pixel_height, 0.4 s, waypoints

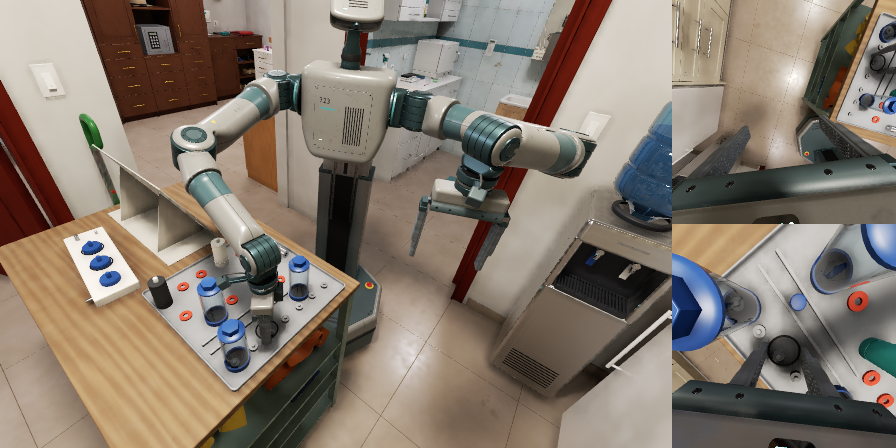R -127 711 482, 0 100 0, -13 0 99, 58. L 269 430 488, 0 100 0, -97 0 24, 128. Base. Camera 727, 5 60 80, 100 -8 0

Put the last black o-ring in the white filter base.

R265321041500500500494 L444255297500500500500 B500500500
